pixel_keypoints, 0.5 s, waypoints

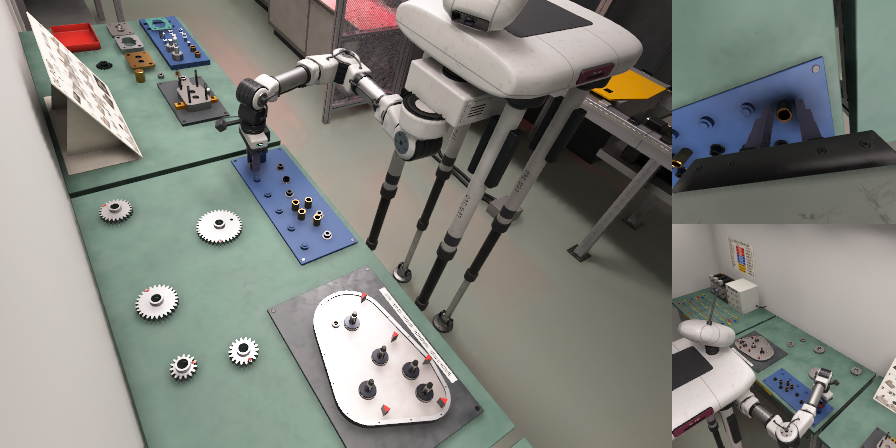R -242 -179 1251, -13 68 73, -44 -70 57, 32. Base. Camera 832, 13 -68 -72

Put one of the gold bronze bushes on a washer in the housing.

R417356501418411508416404493 B500500500
